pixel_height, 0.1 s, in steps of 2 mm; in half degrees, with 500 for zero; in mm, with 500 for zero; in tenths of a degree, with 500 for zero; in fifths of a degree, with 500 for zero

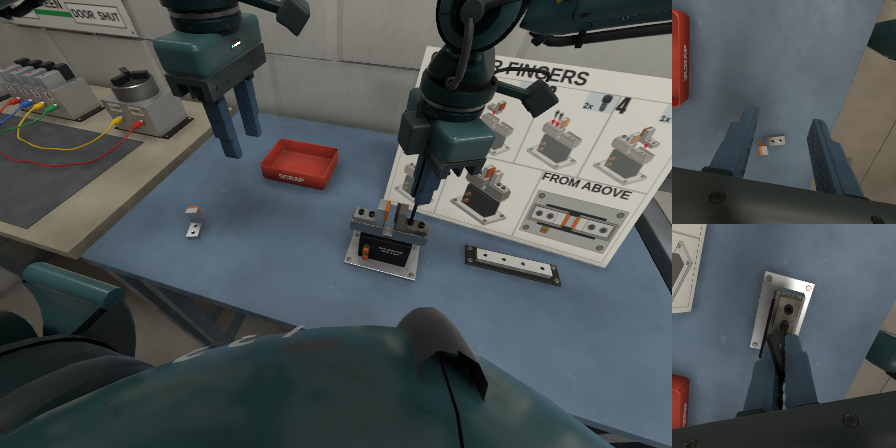R 118 256 273, 0 100 1, 18 0 -98, 5. L -122 195 313, 0 100 0, -30 0 -96, 42. Base. Head 17 50. Camera 1279, 0 76 64, 100 0 0

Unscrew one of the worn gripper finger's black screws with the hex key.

R420193511499475500495 L242136542 B500500500
